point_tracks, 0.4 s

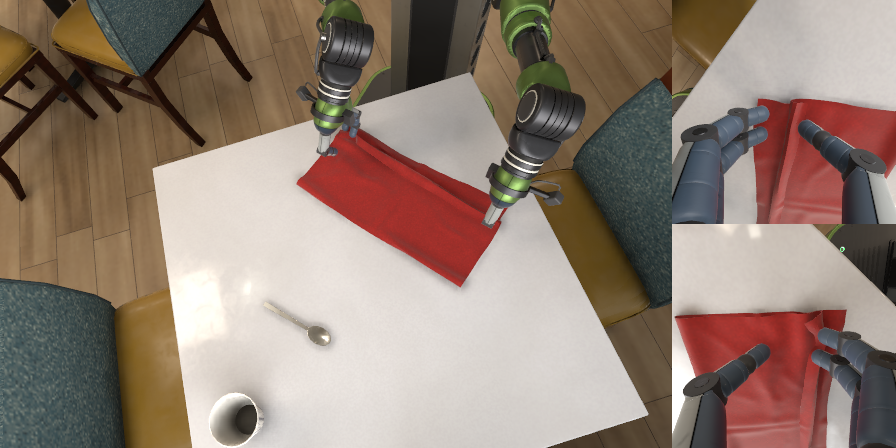R 7 -173 986, 12 36 93, 54 -80 24, 43, tips 0 -22 145, 12 41 147, -12 35 147. L 309 -30 892, 11 37 92, -55 80 -25, 29, tips 0 23 145, 12 -23 146, -12 -23 146. Camera 879, -10 -38 -92
0: (331.1, 107.9, 0.875)
1: (329.9, 152.7, 0.978)
2: (346.1, 130.0, 0.994)
3: (0.000, -0.022, 0.145)
4: (0.012, 0.041, 0.147)
5: (-0.012, 0.035, 0.147)
10: (511.0, 178.9, 0.782)
11: (490.4, 217.4, 0.886)
12: (502.2, 197.3, 0.899)
13: (0.000, 0.023, 0.145)
14: (0.012, -0.023, 0.146)
15: (-0.012, -0.023, 0.146)

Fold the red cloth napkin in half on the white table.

0: (338.5, 114.5, 0.867)
1: (338.5, 155.6, 0.973)
2: (351.7, 138.2, 0.984)
4: (0.012, 0.022, 0.147)
5: (-0.012, 0.023, 0.147)
10: (505.9, 185.7, 0.778)
11: (485.9, 222.8, 0.883)
12: (497.8, 204.0, 0.894)
13: (0.000, 0.022, 0.146)
14: (0.012, -0.021, 0.146)
15: (-0.012, -0.022, 0.146)
